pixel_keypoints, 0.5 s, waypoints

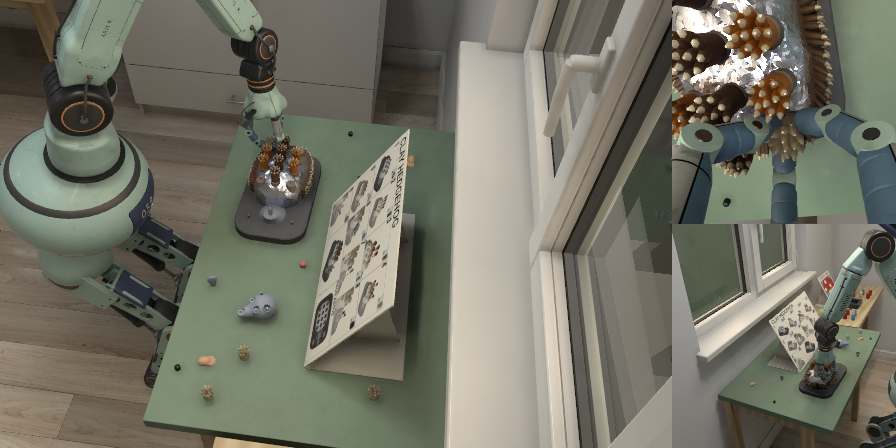R -148 -187 1572, 8 74 67, -56 -52 64, 12, tips 0 -11 146, 14 8 146, -13 8 146. Base. Camera 1210, 2 -63 -78

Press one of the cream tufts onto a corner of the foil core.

R428311500440383498431371502t500494500i505503501m495503500 B500499500
